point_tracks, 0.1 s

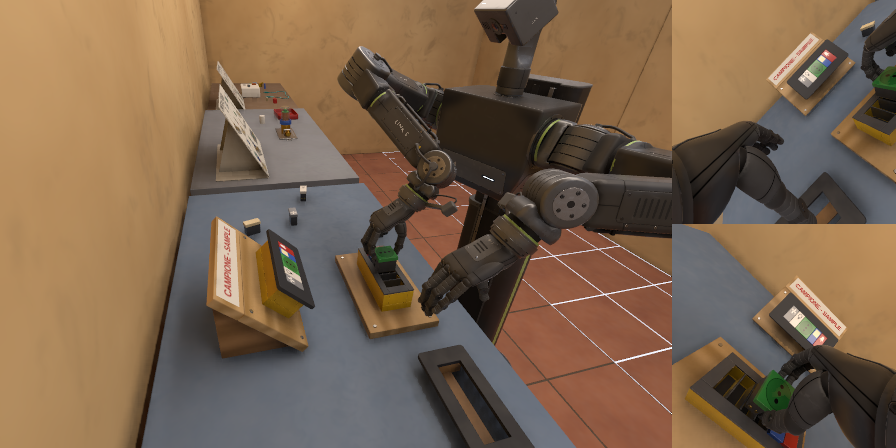R 103 60 750, -5 86 51, -96 10 -25, 38, tips 13 13 104, 20 64 105, 6 64 105, -9 36 47, -18 35 43. L 183 114 542, -4 86 51, 99 -4 15, 81, tips 13 10 103, 18 -89 104, 3 -90 105, -11 -90 102, -24 -88 86. Base. Camera 539, 4 -86 -51
0: (390.0, 201.1, 0.689)
1: (395.5, 249.3, 0.758)
2: (370.1, 252.5, 0.743)
3: (0.013, 0.013, 0.104)
4: (0.020, 0.064, 0.105)
5: (0.006, 0.064, 0.105)
6: (-0.009, 0.036, 0.047)
7: (-0.018, 0.035, 0.043)
10: (472.4, 231.3, 0.480)
11: (483.6, 294.4, 0.549)
12: (422.7, 299.4, 0.534)
13: (0.013, 0.010, 0.103)
14: (0.018, -0.089, 0.104)
15: (0.003, -0.090, 0.105)
16: (-0.011, -0.090, 0.102)
17: (-0.024, -0.088, 0.086)
base: (0.000, 0.000, 0.000)

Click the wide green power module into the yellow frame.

0: (391.2, 200.2, 0.692)
1: (393.5, 248.7, 0.759)
2: (374.5, 251.1, 0.748)
3: (0.014, 0.038, 0.099)
4: (0.019, 0.051, 0.102)
5: (0.005, 0.052, 0.102)
6: (-0.009, 0.035, 0.047)
10: (472.3, 231.2, 0.480)
11: (483.6, 294.4, 0.549)
12: (422.7, 299.4, 0.534)
